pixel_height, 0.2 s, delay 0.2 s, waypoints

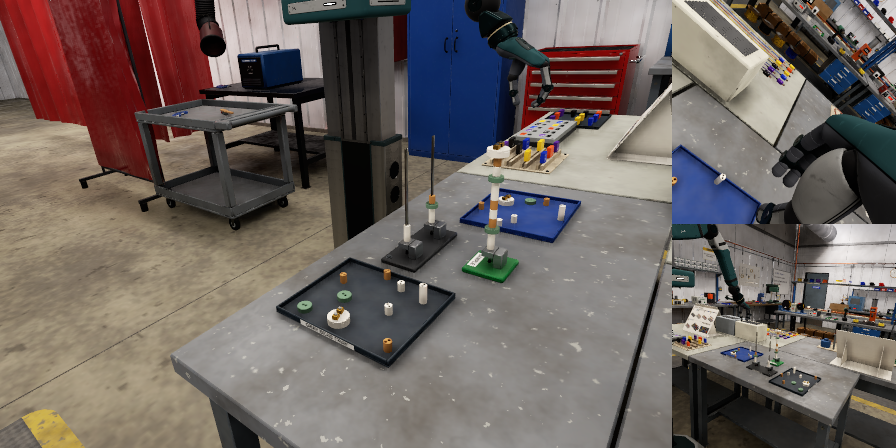R 422 185 1009, 0 100 1, 72 0 -69, 29, tips 15 24 124, 21 69 126, 4 69 125. Base. Camera 473, -3 42 91, 100 8 0

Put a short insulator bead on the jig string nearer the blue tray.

R526100294500508500499t500500500i500499500m500500500
